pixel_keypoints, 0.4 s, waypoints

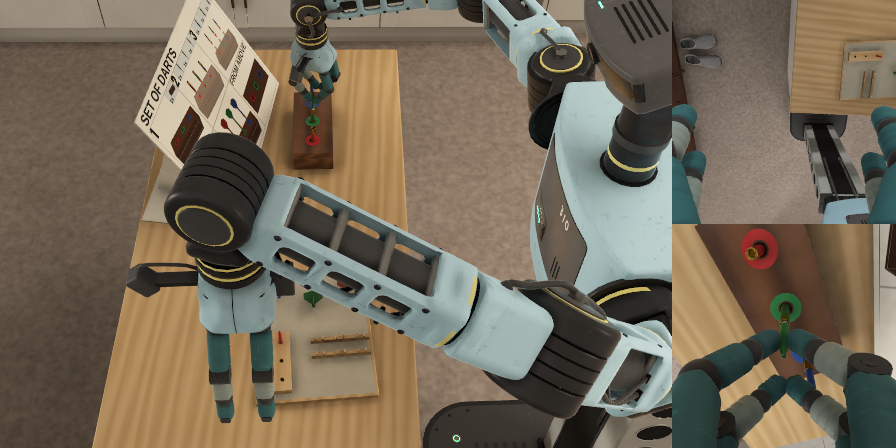R -39 -266 1606, 4 57 82, -93 -28 24, 2, tips 19 -9 131, 19 9 132, -19 8 131, -19 -5 131. L -83 116 769, 1 63 77, -3 -77 63, 112, tips 19 66 131, 19 -66 131, -19 -66 131, -19 66 131. Base. Camera 1194, -1 -63 -78

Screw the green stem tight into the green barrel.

R476236501484306500478301500t500504498i500492497m500495498r500505498 L399569500415594500409773500 B500500500
